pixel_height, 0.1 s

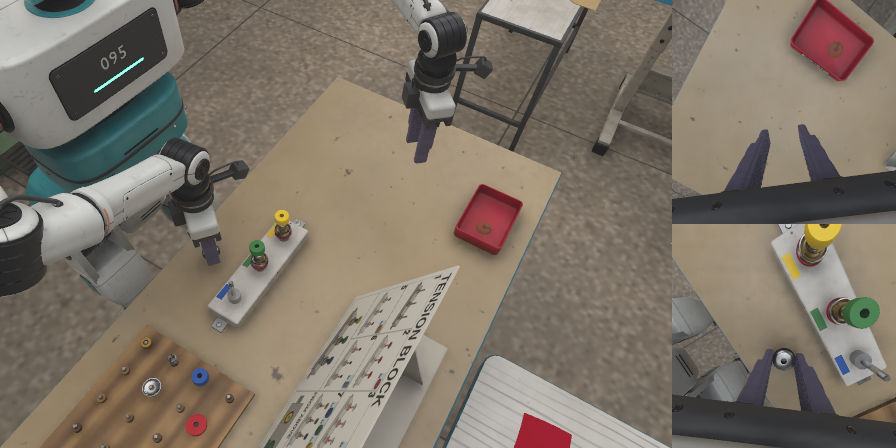R -213 887 539, -1 100 0, 36 0 -93, 33. L 187 786 725, 0 100 0, 21 0 -98, 44. Base. Camera 915, 3 83 56, 100 -3 0

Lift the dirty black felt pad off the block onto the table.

R210252017500500500494 L416146130
